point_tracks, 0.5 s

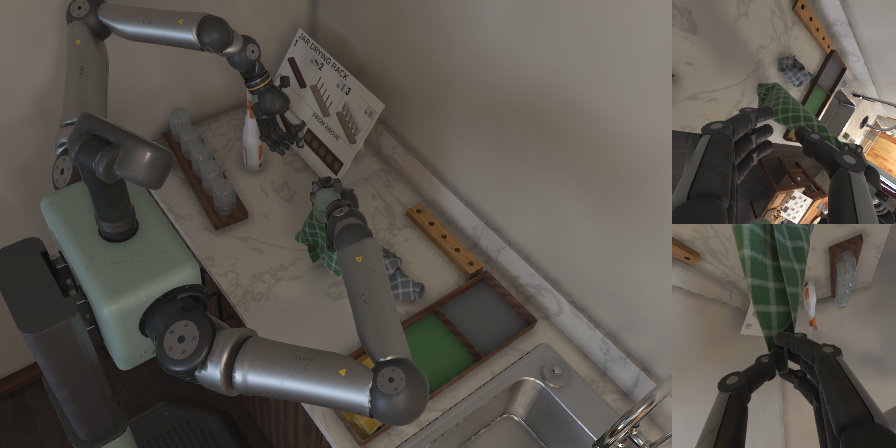R -16 -74 1442, -16 -35 92, -99 6 -15, 0, tips 0 -8 146, 23 -1 145, 0 10 149, -23 -1 145. L -103 -189 1523, 41 76 50, 79 -3 -61, 24, tips 0 21 145, 23 -20 147, 0 -20 146, -23 -20 147. Base. Camera 2320, 8 -64 -76
0: (336.7, 207.1, 1.331)
1: (332.3, 189.2, 1.444)
2: (323.4, 189.7, 1.441)
3: (0.000, -0.008, 0.146)
4: (0.023, -0.001, 0.145)
5: (0.000, 0.010, 0.149)
6: (-0.023, -0.001, 0.145)
10: (266.7, 97.3, 1.464)
11: (297.8, 140.6, 1.510)
12: (283.7, 142.6, 1.536)
13: (0.000, 0.021, 0.145)
14: (0.023, -0.020, 0.147)
15: (0.000, -0.020, 0.146)
16: (-0.023, -0.020, 0.147)
base: (0.000, 0.000, 0.000)

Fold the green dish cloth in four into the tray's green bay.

0: (344.1, 203.5, 1.307)
1: (335.7, 189.3, 1.421)
2: (326.7, 190.3, 1.417)
3: (0.000, 0.001, 0.141)
5: (0.000, -0.001, 0.145)
10: (260.8, 106.3, 1.501)
11: (294.3, 147.6, 1.532)
12: (279.2, 154.1, 1.552)
13: (0.000, 0.020, 0.145)
15: (0.000, -0.020, 0.147)
